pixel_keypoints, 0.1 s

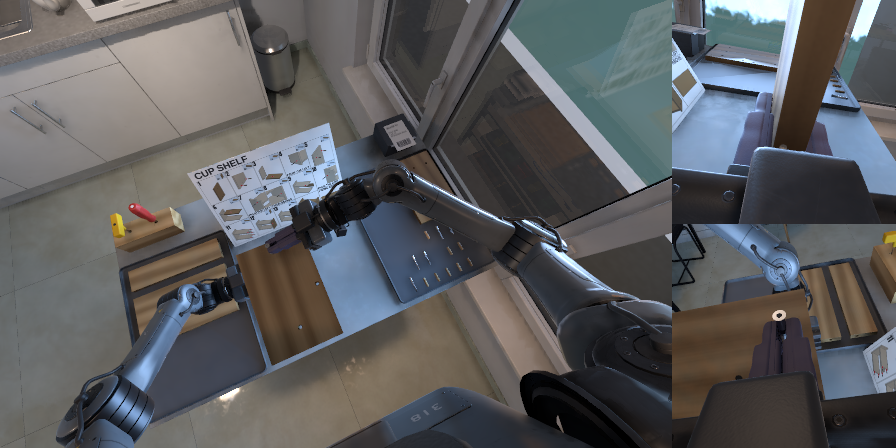R -136 48 634, -85 47 23, -40 -87 29, 6. L -172 125 809, 92 -38 10, 40 87 -29, 20. Base. Camera 963, 0 -33 -94

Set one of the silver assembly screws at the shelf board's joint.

R484494501440538503437526499 L397591499439570503437560496 B500500500
